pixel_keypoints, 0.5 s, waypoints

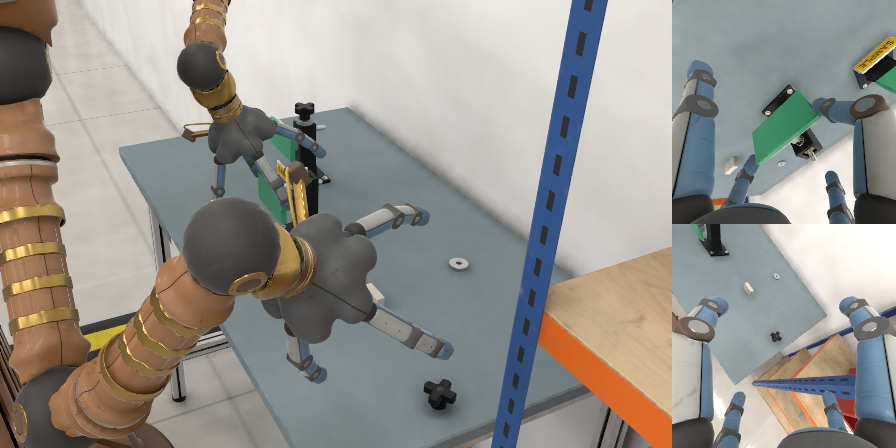R 36 83 874, 44 23 87, 72 49 -49, 195, tips 0 -110 179, 109 0 179, 0 109 179, -109 0 179. L -128 -76 1456, 36 68 64, -45 -47 76, 113, tips 0 66 178, 128 0 172, 0 -67 179, -116 0 177. Base. Camera 826, 2 -86 -52

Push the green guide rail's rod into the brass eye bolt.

R483579500 L413369503428419500452458507t500473494i502500499m499539490r500500500 B500500500
